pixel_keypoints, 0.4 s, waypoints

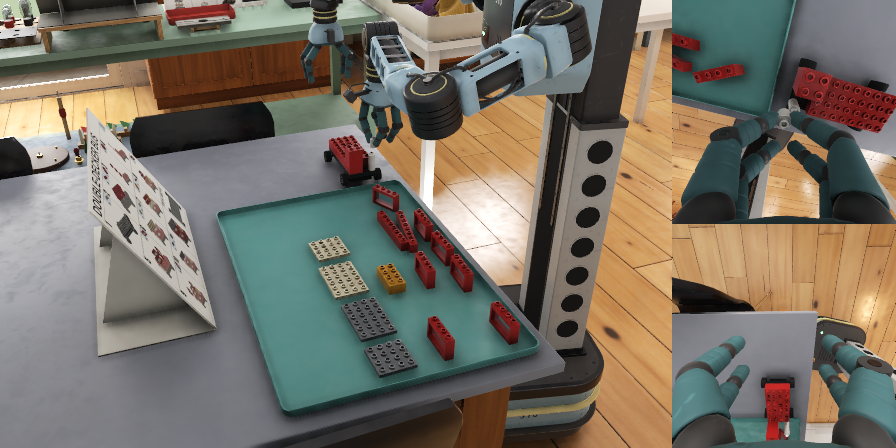R -22 -387 1761, 3 85 52, 95 -18 24, 80, tips 19 -48 131, 19 48 131, -19 48 131, -19 -48 131. L 98 -194 1525, 3 86 51, -54 -42 73, 8, tips 18 12 131, 19 -12 131, -19 -12 131, -19 12 131. Base. Camera 1510, -3 -85 -52

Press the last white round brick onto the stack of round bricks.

R489204500471278499510270501i500501500m500500500r500499500 L542298514539372512544377516t500500500i500501500m500500500r500500500 B500500500
